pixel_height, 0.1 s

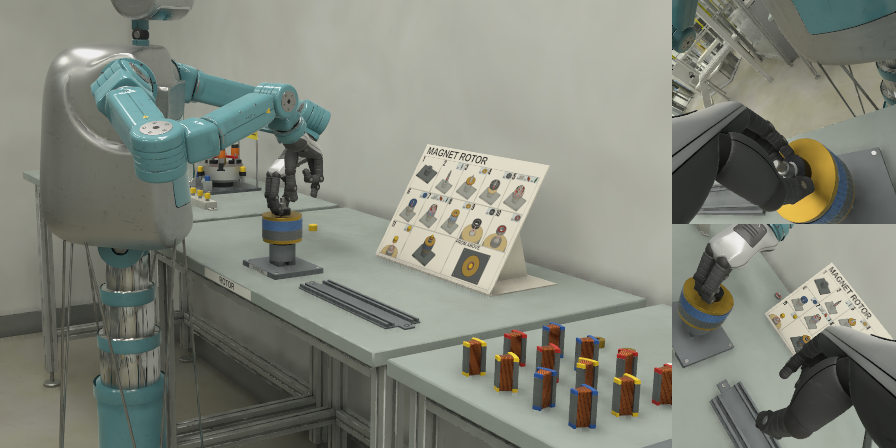R -62 338 1973, 0 100 0, 62 0 78, 29, tips 15 16 124, 15 77 126, 7 43 74. L -121 405 2179, -1 100 0, 51 0 86, 29, tips 22 -23 124, 20 -67 125, 4 -66 125. Base. Camera 551, 0 20 98, 100 -1 0

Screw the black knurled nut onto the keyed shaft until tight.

R303192213500500500501t499500500i500500500m499501499 L280205147500501500501t500500500i500499500m500499500 B500500500
